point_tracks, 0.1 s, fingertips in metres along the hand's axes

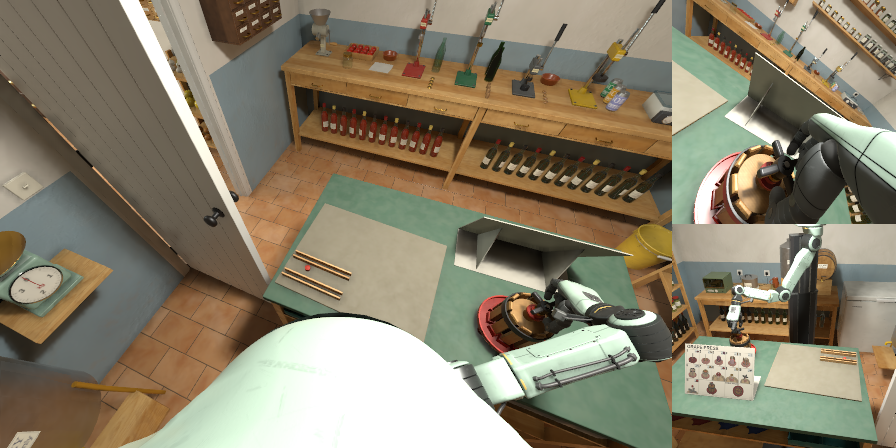R 582 239 724, 0 60 80, 44 -72 54, 34, tips 21 20 134, 21 94 134, 8 52 85, -13 49 74. Base. Camera 944, 0 -60 -80
0: (577.8, 292.6, 0.628)
1: (545.3, 318.1, 0.710)
2: (545.4, 300.6, 0.739)
3 thumb: (0.021, 0.020, 0.134)
4 index: (0.021, 0.094, 0.134)
5 middle: (0.008, 0.052, 0.085)
6 ring: (-0.013, 0.049, 0.074)
base: (0.000, 0.000, 0.000)

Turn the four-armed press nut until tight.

0: (578.2, 292.6, 0.625)
1: (545.5, 319.9, 0.704)
2: (545.6, 299.0, 0.739)
3 thumb: (0.020, 0.012, 0.147)
4 index: (0.020, 0.098, 0.149)
5 middle: (0.008, 0.053, 0.089)
6 ring: (-0.013, 0.048, 0.079)
